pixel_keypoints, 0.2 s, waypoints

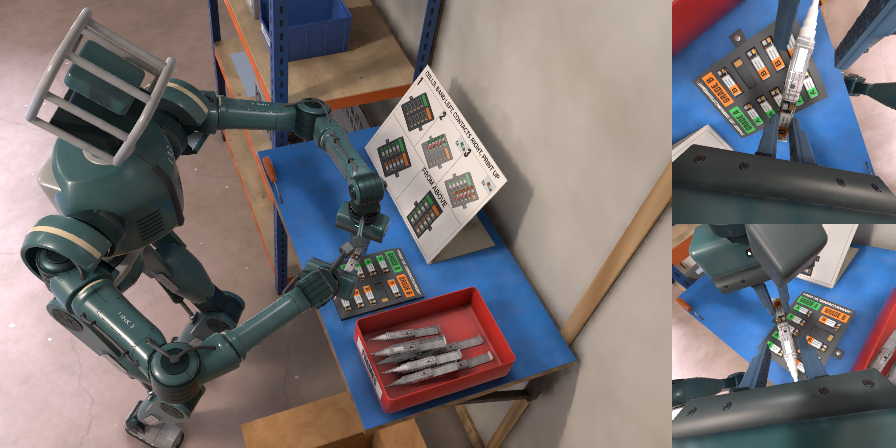R 16 103 1510, 28 -12 95, 90 37 -22, 39. L 54 54 1586, -5 61 79, -92 -33 20, 15. Base. Camera 1378, 6 -62 -79

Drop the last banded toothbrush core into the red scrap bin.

R494581520499558518520571519 L524492492516537492524542493 B500500500
